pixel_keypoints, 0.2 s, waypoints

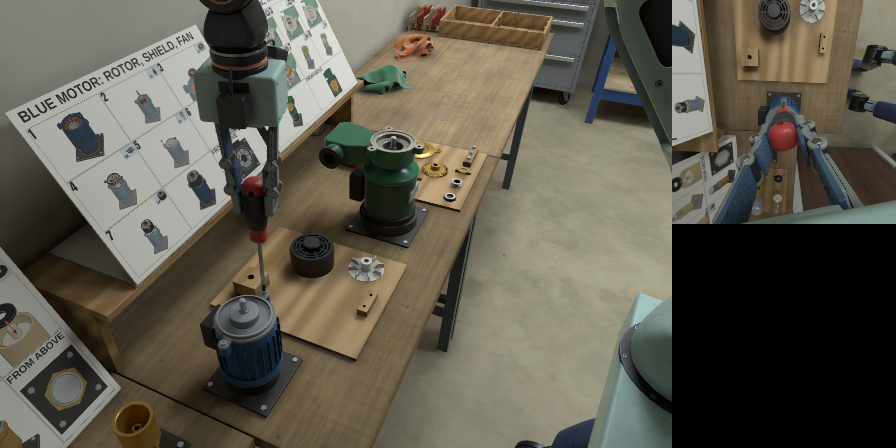R -110 -36 711, -1 79 61, 99 9 -11, 31. Camera 719, -1 -79 -61

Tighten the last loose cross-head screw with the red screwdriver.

R409345505413461508424468502
